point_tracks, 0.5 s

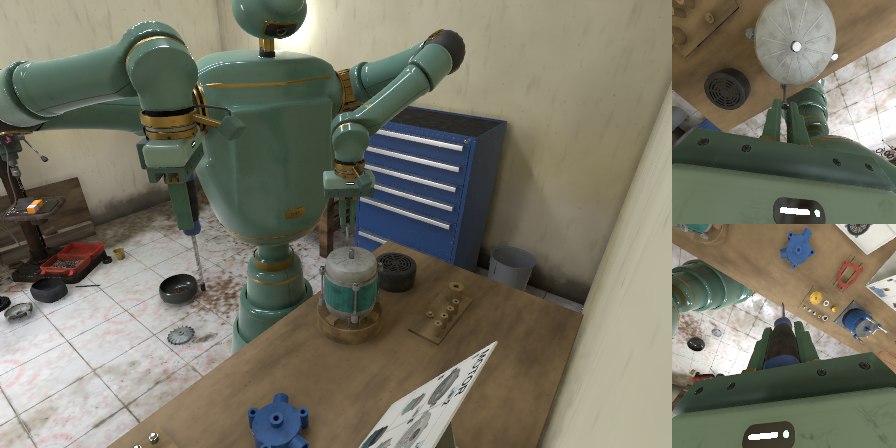R -218 -13 580, -1 88 47, 10 47 -88, 29. L 27 -6 930, -1 88 47, -99 4 -11, 10. Base. Camera 676, 1 -88 -47
0: (172.1, 133.5, 0.524)
1: (191.0, 207.0, 0.601)
2: (183.3, 221.8, 0.558)
10: (347.7, 172.7, 0.874)
11: (340.1, 220.8, 0.928)
12: (352.4, 220.3, 0.931)
base: (0.000, 0.000, 0.000)

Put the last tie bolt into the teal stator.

0: (172.0, 133.7, 0.523)
1: (190.2, 208.5, 0.597)
2: (184.1, 220.4, 0.562)
10: (346.4, 196.4, 0.902)
11: (341.2, 241.9, 0.956)
12: (349.3, 241.5, 0.959)
